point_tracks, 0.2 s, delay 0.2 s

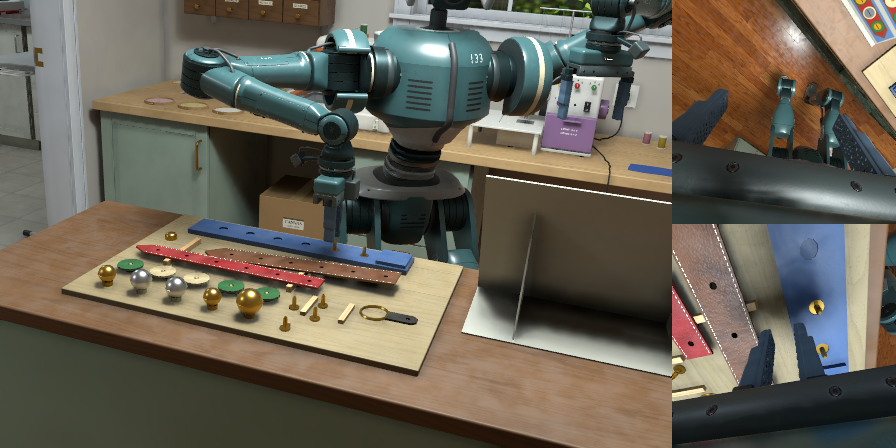R -8 17 1387, -6 93 35, 32 -31 89, 22. L 494 -215 1394, -6 93 35, -97 2 -24, 110. Base. Camera 581, 6 -93 -35
0: (334.7, 172.5, 1.345)
1: (327.5, 235.6, 1.369)
2: (334.6, 228.6, 1.406)
10: (601.6, 49.1, 1.351)
11: (559.6, 111.6, 1.378)
12: (618.9, 112.5, 1.409)
base: (0.000, 0.000, 0.000)

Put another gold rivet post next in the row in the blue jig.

0: (332.0, 187.3, 1.257)
1: (324.3, 254.6, 1.280)
2: (331.9, 246.6, 1.317)
10: (601.7, 49.1, 1.351)
11: (559.6, 111.6, 1.378)
12: (618.9, 112.5, 1.409)
